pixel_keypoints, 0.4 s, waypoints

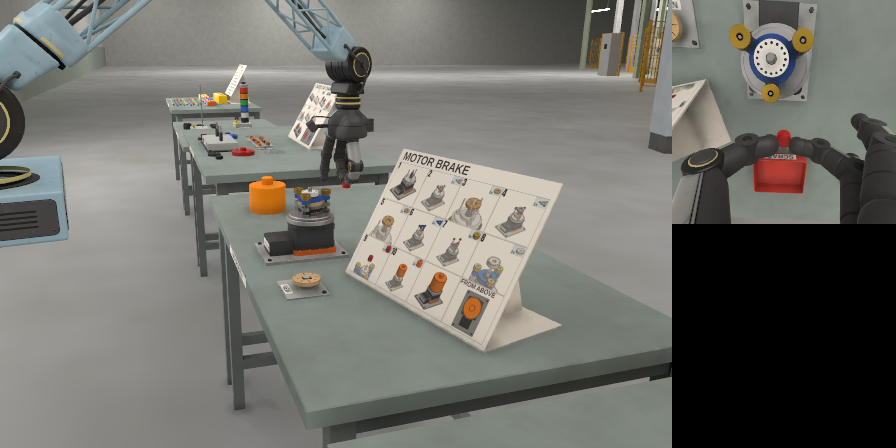R 26 -105 1454, -1 96 27, -30 -26 92, 11, tips 0 -19 159, 30 95 175, 0 16 160, -30 98 175. Base. Camera 472, 0 -96 -28

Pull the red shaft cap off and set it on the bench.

R536411544538481547535478540t500518488i500500500m500472482r500500500 B500500500
